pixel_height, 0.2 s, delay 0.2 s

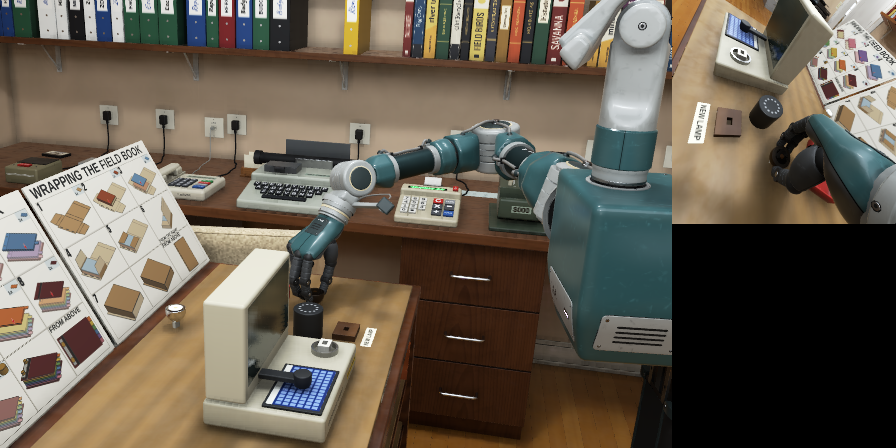R -21 522 1180, -1 100 -1, -70 -1 -71, 26, tips 14 26 124, 23 68 125, 5 66 125, -10 43 56, -22 42 51. Camera 579, 1 31 95, 100 -3 0

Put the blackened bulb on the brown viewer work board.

R314294050500500500485t503530489i498484495m500487495r500500501l500500500
